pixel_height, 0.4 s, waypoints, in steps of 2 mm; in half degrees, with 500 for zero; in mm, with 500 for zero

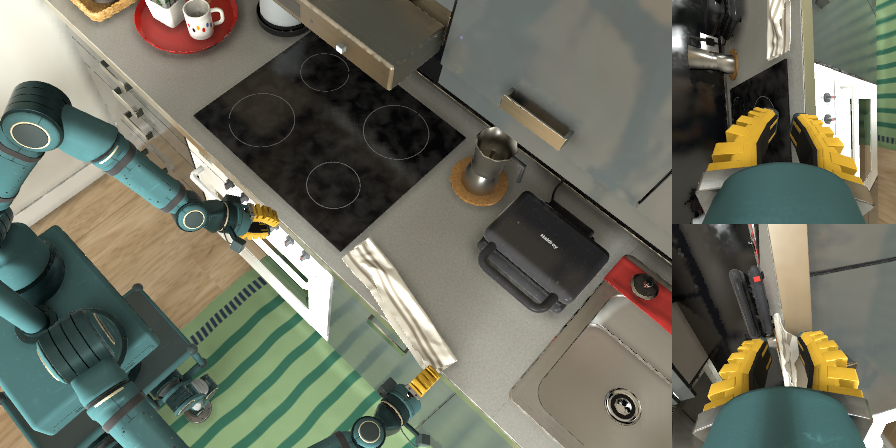R 248 1316 282, 73 20 66, -14 98 -14, 32. L -114 1218 607, 80 59 15, -54 80 -27, 16. Camera 2226, 3 89 45, 100 -3 0

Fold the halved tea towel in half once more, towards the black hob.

R430373453500500500498 L267224504500500500498
